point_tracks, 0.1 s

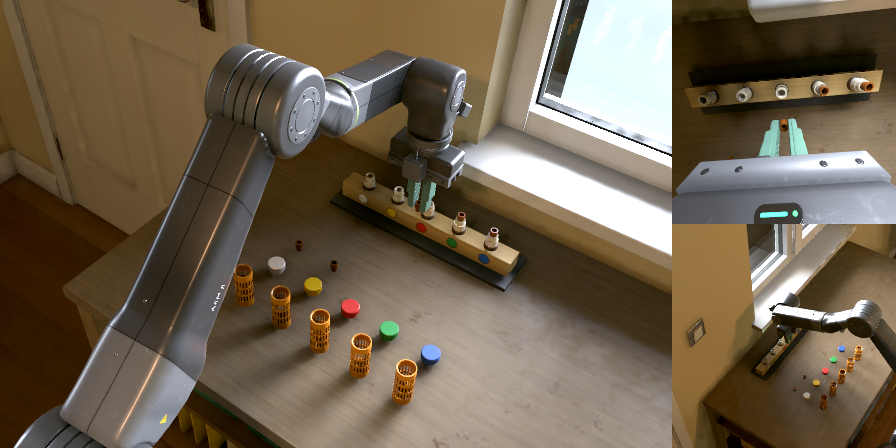R 139 -38 1235, -3 71 70, 81 43 -40, 12. Base. Camera 940, 3 -71 -70
0: (426.8, 143.6, 1.151)
1: (410.1, 196.3, 1.241)
2: (426.6, 204.3, 1.228)
base: (0.000, 0.000, 0.000)

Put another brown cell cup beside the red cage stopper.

0: (411.9, 162.7, 1.133)
1: (396.7, 215.2, 1.223)
2: (411.9, 222.8, 1.211)
